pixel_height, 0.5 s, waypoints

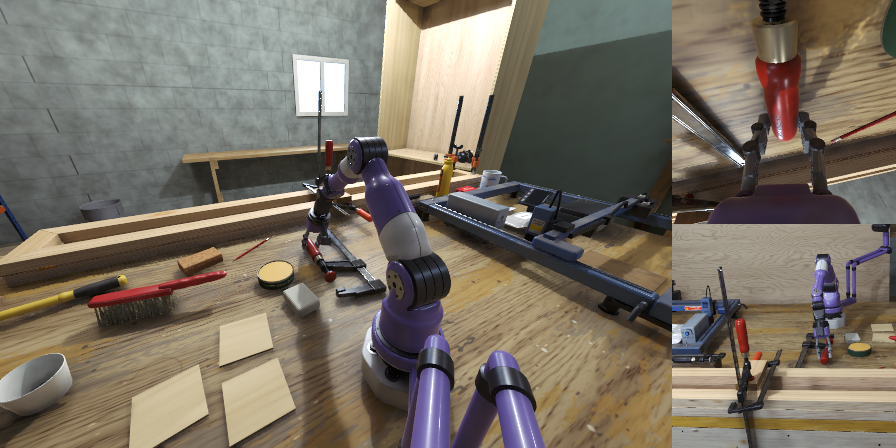R -84 410 693, -27 93 25, -91 -15 -40, 33. Camera 438, 0 43 90, 100 0 0

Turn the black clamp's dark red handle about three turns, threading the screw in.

R307244027538500415490
